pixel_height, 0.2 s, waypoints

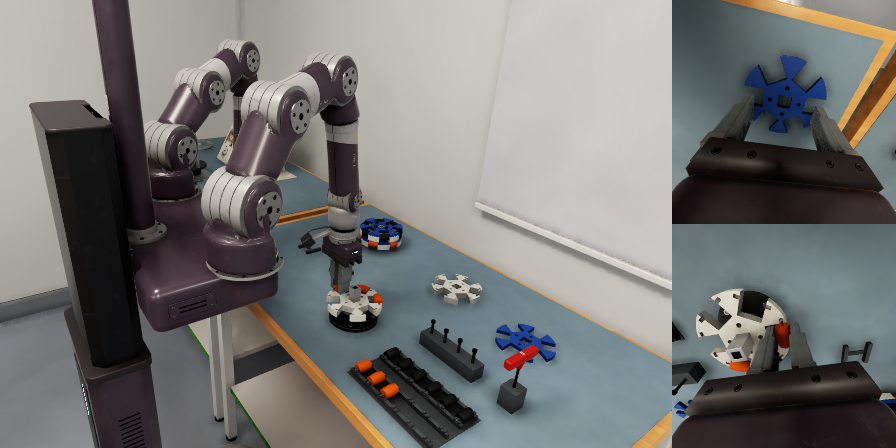R 35 605 998, 0 100 -1, -58 0 81, 20. L -236 622 1285, 0 100 0, -57 0 82, 80. Base. Camera 669, 2 41 91, 100 -4 0

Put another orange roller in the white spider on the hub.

R339285060500500500480 L246234047500500500500 B500500500
